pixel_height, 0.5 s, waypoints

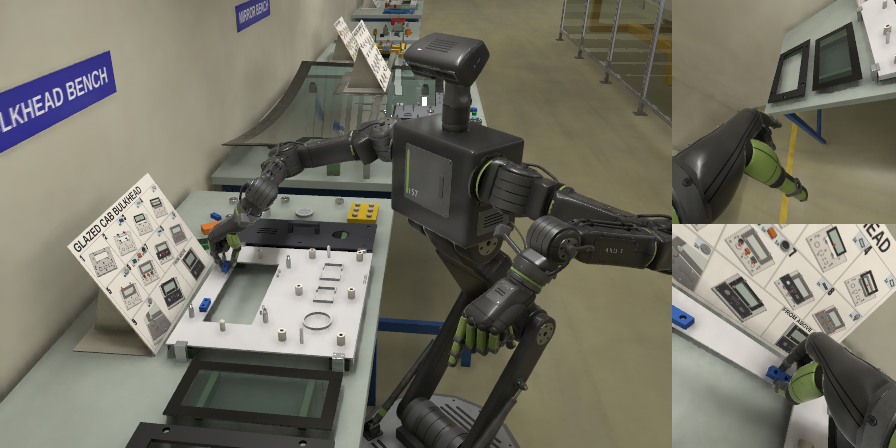R -295 783 1407, 0 100 1, -99 0 15, 4, tips 16 33 124, 16 58 125, 7 46 63, -10 42 56, -22 42 51. L 236 650 851, 0 100 -1, 91 1 41, 71, tips 15 13 123, 16 -104 124, 6 -43 74, -10 -40 66, -21 -39 60. Base. Camera 846, -1 43 90, 100 1 0

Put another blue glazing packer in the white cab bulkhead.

R225264060500499500496t501515494i503485495m500499501r500500500l500500500 L481351197500500500501t500500500i500499500m500500500r500500499l500500500 B500500500
